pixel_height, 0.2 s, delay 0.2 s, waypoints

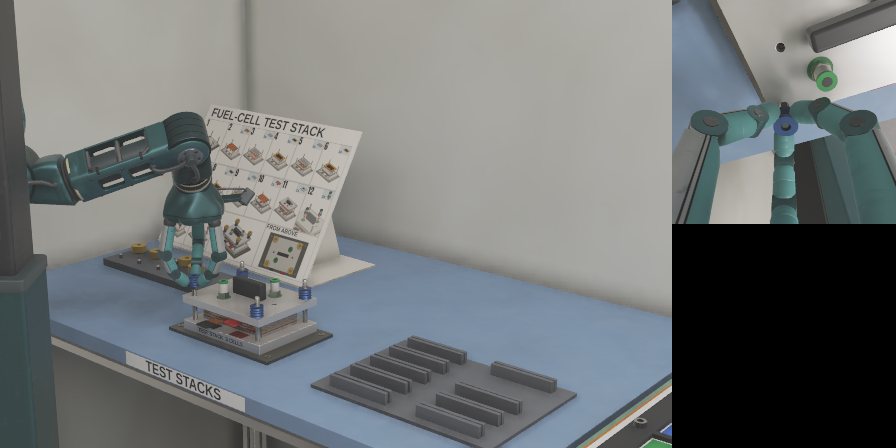R -222 552 1635, -2 100 -2, -1 -2 -100, 13, tips 0 -13 152, 13 7 152, -15 8 152. Base. Camera 641, 0 27 96, 100 0 0

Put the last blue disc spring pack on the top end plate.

R194285071501500499487t500513493i483492490m518489490 B500500500
